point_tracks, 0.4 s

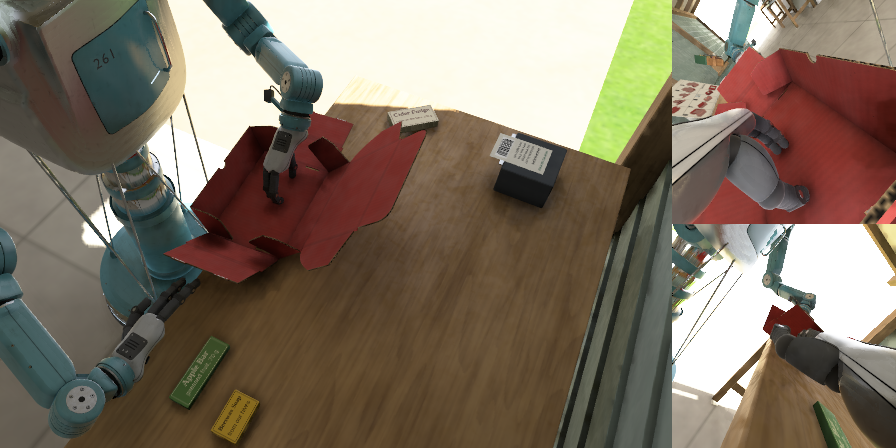R -302 200 974, 24 16 96, 42 -91 4, 47, tips 62 86 75, 27 143 97, 4 153 103. L -113 -84 1157, 7 61 79, 42 -73 53, 58, tips 14 -10 124, 21 -83 125, 4 -84 125. Base. Camera 1689, 0 -58 -81
0: (130.0, 335.4, 0.859)
1: (162.1, 349.1, 0.973)
2: (178.0, 315.7, 0.976)
3: (0.062, 0.086, 0.075)
4: (0.027, 0.143, 0.097)
5: (0.004, 0.153, 0.103)
10: (274.2, 143.9, 1.062)
11: (291.1, 171.9, 1.178)
12: (274.3, 196.8, 1.136)
13: (0.014, -0.010, 0.124)
14: (0.021, -0.083, 0.125)
15: (0.004, -0.084, 0.125)
base: (0.000, 0.000, 0.000)

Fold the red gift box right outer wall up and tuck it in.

0: (119.2, 334.8, 0.816)
1: (159.4, 340.7, 0.934)
2: (173.5, 306.3, 0.928)
5: (0.004, 0.153, 0.102)
10: (274.4, 145.2, 1.067)
11: (291.0, 173.0, 1.182)
12: (274.3, 197.7, 1.141)
13: (0.015, -0.011, 0.124)
14: (0.021, -0.084, 0.125)
15: (0.004, -0.083, 0.125)
